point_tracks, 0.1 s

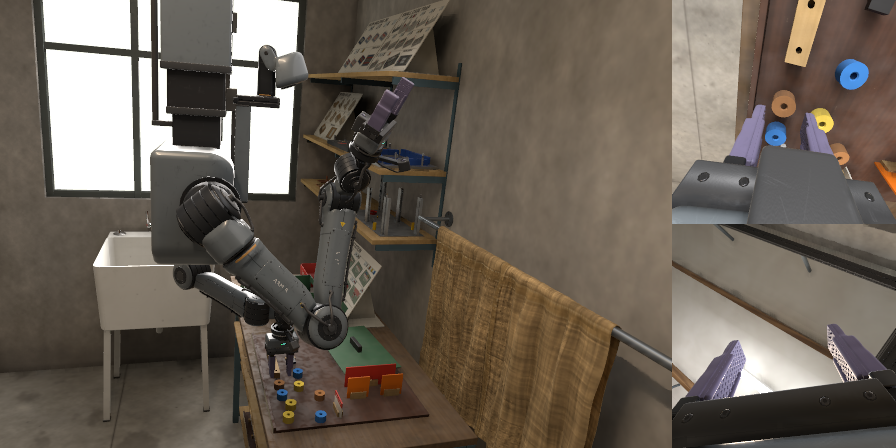R 120 -255 980, 41 -69 -59, 39 -46 80, 94. L -172 456 1561, -8 96 25, 95 -1 32, 43. Base. Camera 914, 8 -96 -25
0: (369.3, 140.2, 1.051)
1: (387.9, 98.8, 0.934)
2: (405.1, 84.2, 1.025)
10: (281.2, 335.2, 1.530)
11: (289.2, 369.5, 1.571)
12: (269.2, 371.6, 1.551)
base: (0.000, 0.000, 0.000)

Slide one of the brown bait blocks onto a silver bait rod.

0: (369.3, 140.2, 1.051)
1: (388.0, 98.9, 0.934)
2: (405.2, 84.2, 1.025)
10: (280.9, 337.8, 1.533)
11: (288.9, 371.9, 1.573)
12: (269.0, 374.0, 1.553)
